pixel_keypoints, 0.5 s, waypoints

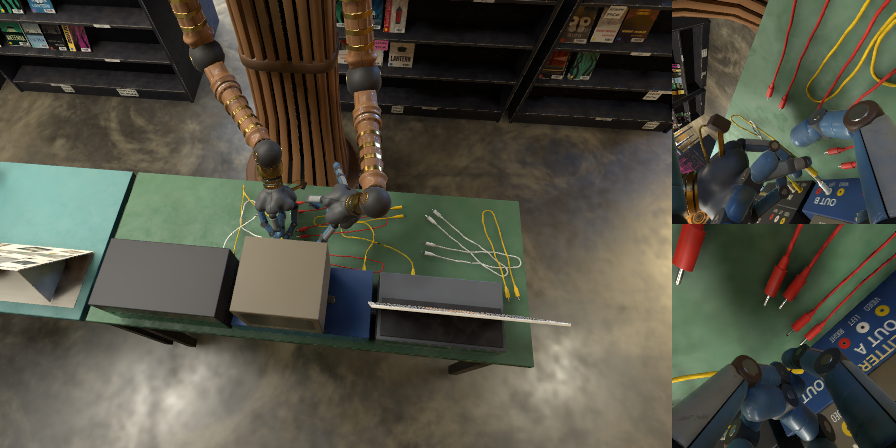R -177 38 1315, 8 86 50, -10 51 -86, 0, tips 0 16 156, 10 0 179, 0 -24 111, -11 0 179. L -44 -48 1277, -51 2 86, 82 32 48, 25, tips 0 23 162, 146 0 158, 0 -22 163, -146 0 158. Base. Camera 2061, -3 -41 -91

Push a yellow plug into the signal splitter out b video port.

R444490493446535494445540494t500503497i484500490m500498502r516501490 L505481498492482498482477503t500500500i499500500m500500500r500500500 B500500500
